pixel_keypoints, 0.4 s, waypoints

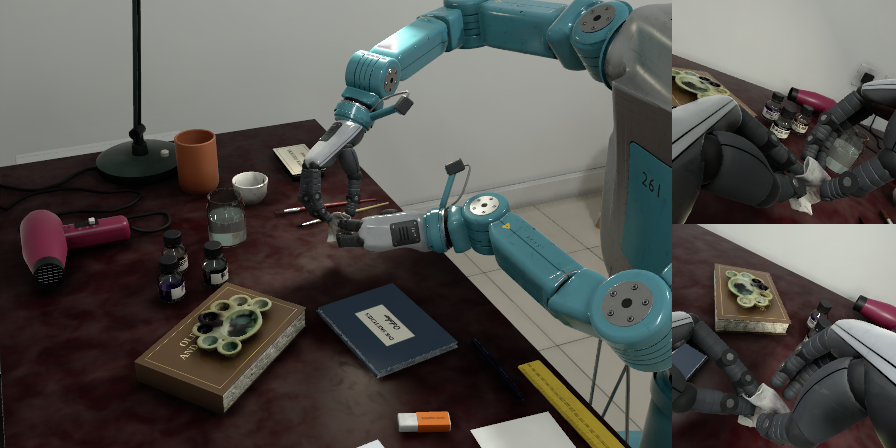R 3 -20 1260, 17 97 17, -90 22 -38, 25, tips 15 27 124, 21 68 125, 4 67 125. L 17 5 1244, -57 -2 82, 80 -23 55, 0, tips 15 -38 125, 22 -50 126, 4 -49 125. Camera 698, 0 -87 -50

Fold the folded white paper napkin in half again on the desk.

R488366500511476498492483502t500506500i500494500m500492500 L560506500t501490497i499506498m500502499
